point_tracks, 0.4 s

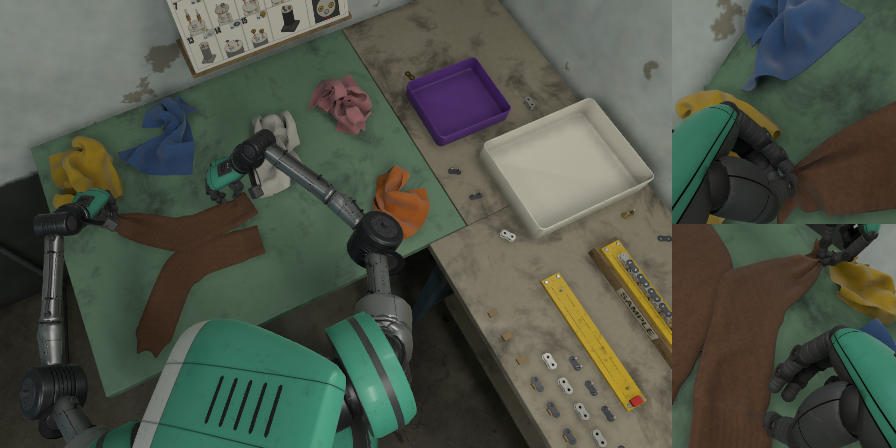R -268 -69 1311, 1 39 92, -99 14 -5, 15, tips 15 32 124, 24 62 125, 6 62 126, -10 40 66, -21 39 59. L -553 -17 1295, 1 39 92, -6 92 -39, 0, tips 16 -45 122, 16 -59 125, 3 -48 120, -10 -43 56, -22 -42 51. Base. Camera 2042, 0 -39 -92
0: (217.7, 172.5, 1.200)
1: (235.0, 194.4, 1.312)
2: (220.8, 196.3, 1.310)
3: (0.015, 0.032, 0.124)
4: (0.024, 0.062, 0.125)
5: (0.006, 0.062, 0.126)
6: (-0.010, 0.040, 0.066)
7: (-0.021, 0.039, 0.059)
10: (90.4, 194.7, 1.185)
11: (110.6, 219.8, 1.291)
12: (112.5, 212.4, 1.299)
13: (0.016, -0.045, 0.122)
14: (0.016, -0.059, 0.125)
15: (0.003, -0.048, 0.120)
16: (-0.010, -0.043, 0.056)
17: (-0.022, -0.042, 0.051)
base: (0.000, 0.000, 0.000)

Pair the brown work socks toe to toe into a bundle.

0: (218.9, 172.3, 1.198)
1: (237.4, 196.5, 1.308)
2: (219.9, 194.1, 1.310)
3: (0.015, 0.026, 0.124)
4: (0.024, 0.067, 0.125)
5: (0.007, 0.067, 0.126)
6: (-0.010, 0.041, 0.066)
10: (90.1, 193.8, 1.179)
11: (110.5, 219.1, 1.286)
12: (112.4, 211.7, 1.293)
13: (0.020, -0.072, 0.107)
14: (0.020, -0.038, 0.117)
15: (0.005, -0.042, 0.116)
base: (0.000, 0.000, 0.001)
